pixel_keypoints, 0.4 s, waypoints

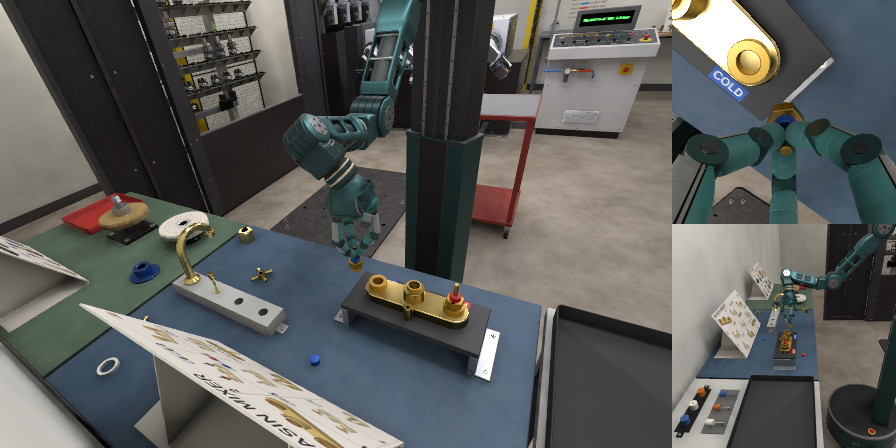R 39 50 672, 10 84 54, -96 -7 28, 3, tips 0 -8 153, 9 5 153, -9 5 153. Base. Camera 568, -10 -84 -54

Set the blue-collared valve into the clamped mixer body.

R512460498520538500513536497t500509495i488493493m512493493 B501500500
